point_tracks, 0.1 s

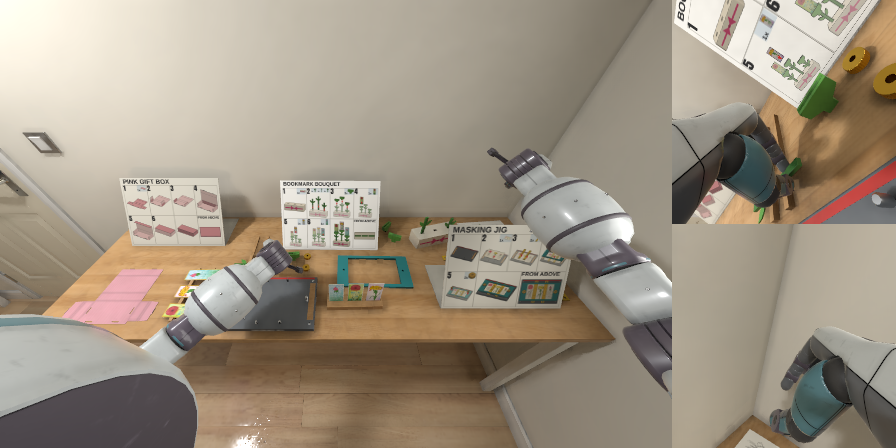R 650 -156 803, 26 30 92, 86 -50 -8, 17, tips 21 32 153, 23 84 155, 9 54 93. L -289 161 909, -50 61 61, 7 73 -68, 0, tips 21 -46 153, 24 -72 155, 8 -54 88. Base. Head 19 42. Camera 752, 0 -75 -66
0: (535.1, 161.2, 0.693)
1: (511.5, 182.2, 0.805)
2: (521.1, 176.9, 0.802)
3: (0.021, 0.032, 0.153)
4: (0.023, 0.084, 0.155)
5: (0.009, 0.054, 0.093)
10: (273.7, 246.3, 0.836)
11: (263.4, 264.7, 0.902)
12: (264.1, 260.5, 0.916)
13: (0.021, -0.046, 0.153)
14: (0.024, -0.072, 0.155)
15: (0.008, -0.054, 0.088)
base: (0.000, 0.000, 0.000)
head: (0.333, 0.727)

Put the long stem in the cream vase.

0: (535.2, 161.1, 0.693)
1: (511.5, 182.2, 0.805)
2: (521.2, 176.9, 0.802)
3: (0.021, 0.031, 0.153)
4: (0.022, 0.084, 0.155)
10: (273.1, 244.1, 0.828)
11: (262.7, 262.8, 0.894)
12: (263.5, 258.6, 0.908)
13: (0.022, -0.059, 0.148)
14: (0.026, -0.059, 0.151)
15: (0.008, -0.054, 0.084)
